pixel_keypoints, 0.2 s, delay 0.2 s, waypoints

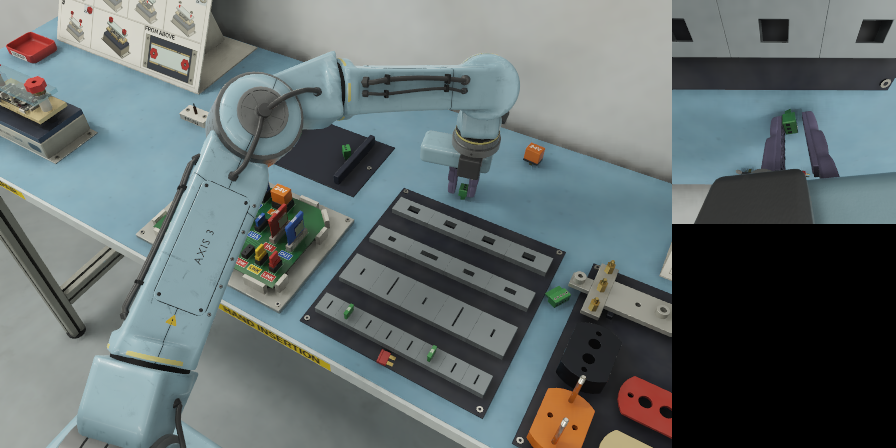R 210 -57 960, 5 67 74, -94 -22 26, 19. Camera 703, -5 -67 -74

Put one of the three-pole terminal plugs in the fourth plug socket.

R640356499636447502624443497
